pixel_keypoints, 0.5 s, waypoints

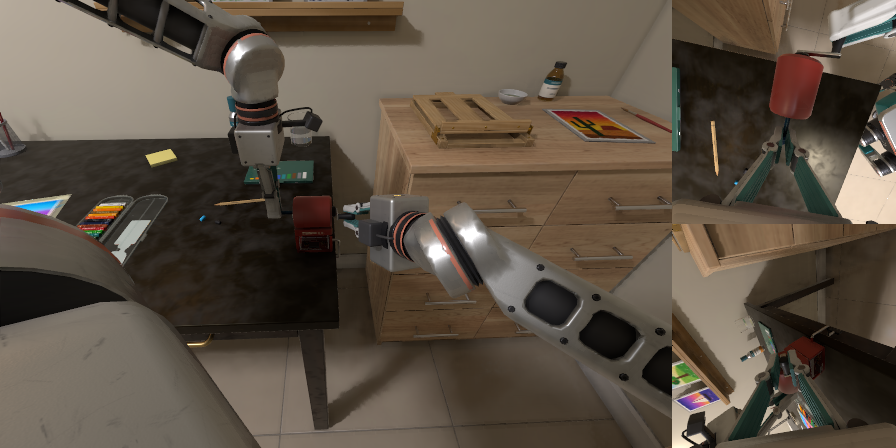R 32 -14 542, -37 -16 92, 2 98 18, 15. L -122 -32 574, 0 76 65, 3 65 -76, 6. Camera 447, 0 -76 -65

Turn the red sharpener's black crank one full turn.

R546459558514441547514463545 L429392499438479504440470496
